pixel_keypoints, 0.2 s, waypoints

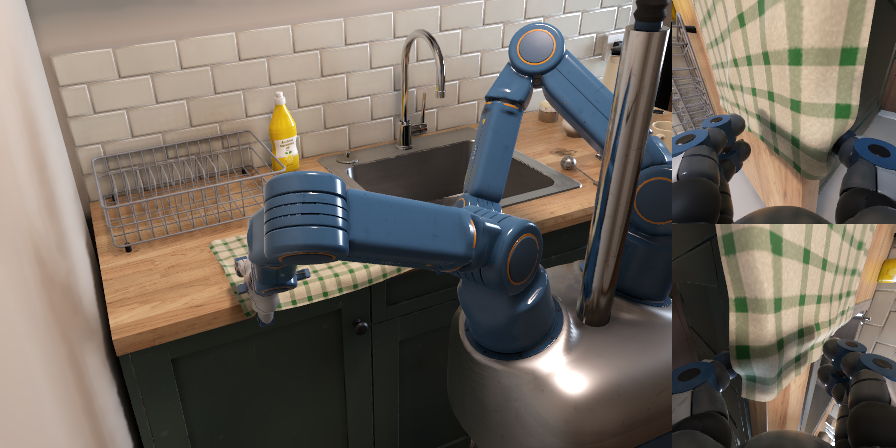R 201 43 1325, -26 27 93, -30 -93 19, 70, tips 0 -47 116, 15 45 117, -15 46 117. L -157 132 1199, -26 27 93, 30 94 -19, 70, tips 0 47 116, 16 -45 117, -15 -45 117. Camera 1604, -5 -88 -48

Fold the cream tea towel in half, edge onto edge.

R617497489600552490585488491i500500500m500500500 L429572488425621490413559489t500500500i500500500m500500500
